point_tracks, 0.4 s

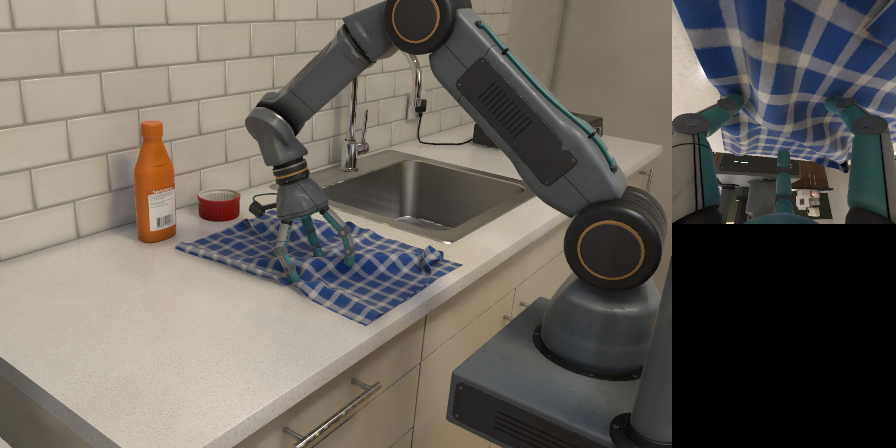R -28 66 1148, 29 93 22, 76 -36 54, 98, tips 0 -58 148, 49 32 149, -46 26 149. Camera 1412, 5 -93 -36
0: (298.2, 195.8, 1.122)
1: (292.1, 274.3, 1.116)
2: (344.5, 247.8, 1.180)
3: (0.000, -0.058, 0.148)
4: (0.049, 0.032, 0.149)
5: (-0.046, 0.026, 0.149)

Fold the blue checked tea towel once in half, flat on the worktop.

0: (298.3, 197.6, 1.124)
1: (292.2, 276.4, 1.116)
2: (345.5, 249.4, 1.181)
3: (0.000, -0.059, 0.147)
4: (0.052, 0.030, 0.148)
5: (-0.049, 0.029, 0.148)
